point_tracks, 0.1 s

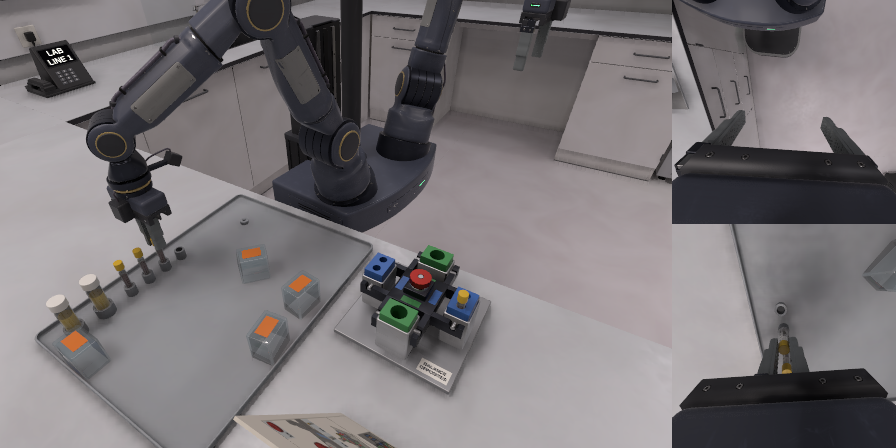R -356 32 764, 2 79 62, 83 33 -45, 15. L 416 -359 834, 2 78 62, 63 -50 60, 110. Base. Camera 1471, -2 -78 -62
0: (133.3, 188.2, 0.690)
1: (148.9, 236.4, 0.772)
2: (159.9, 242.6, 0.756)
10: (545.7, -7.9, 0.760)
11: (537.5, 49.5, 0.873)
12: (517.9, 63.9, 0.795)
base: (0.000, 0.000, 0.000)

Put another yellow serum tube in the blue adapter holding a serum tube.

0: (132.9, 188.5, 0.690)
1: (149.1, 236.7, 0.771)
2: (159.2, 242.4, 0.757)
